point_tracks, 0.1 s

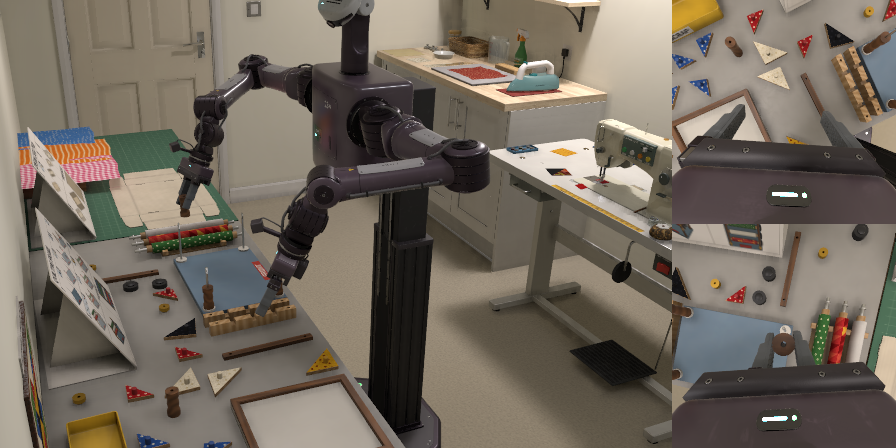R -434 -61 2090, -36 93 10, -64 -32 70, 26. L -146 154 1571, -43 80 41, 13 -40 91, 110. Base. Camera 997, 1 -91 -41
0: (197.4, 162.4, 2.079)
1: (186.8, 204.2, 2.074)
2: (178.8, 199.3, 2.106)
10: (289.7, 250.7, 1.521)
11: (273.2, 280.5, 1.630)
12: (260.4, 310.2, 1.512)
base: (0.000, 0.000, 0.000)

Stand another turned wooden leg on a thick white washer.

0: (196.4, 162.9, 2.077)
1: (183.6, 203.4, 2.081)
2: (180.1, 201.2, 2.096)
10: (289.8, 250.7, 1.521)
11: (273.2, 280.4, 1.630)
12: (260.5, 310.2, 1.512)
